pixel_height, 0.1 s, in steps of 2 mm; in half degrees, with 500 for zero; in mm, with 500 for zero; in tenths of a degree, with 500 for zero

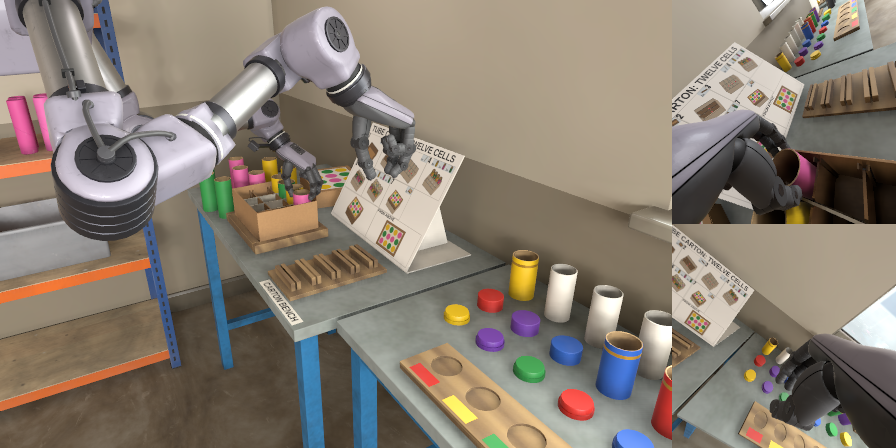R 62 241 759, 0 100 1, 89 -1 45, 21, tips 15 29 124, 22 65 125, 5 65 125, -11 40 66, -27 37 60. L -111 473 1295, 1 100 2, -93 1 36, 44, tips 14 -17 124, 23 -76 125, 5 -76 125, -12 -43 56, -28 -40 51. Base. Camera 1374, -2 40 92, 100 4 0

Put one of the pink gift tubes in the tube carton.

R380168567500500500499t500500500i500500499m500500500r500500500l500501499 L301192451500500500485t501488498i500506499m500507498r500500500l500500500
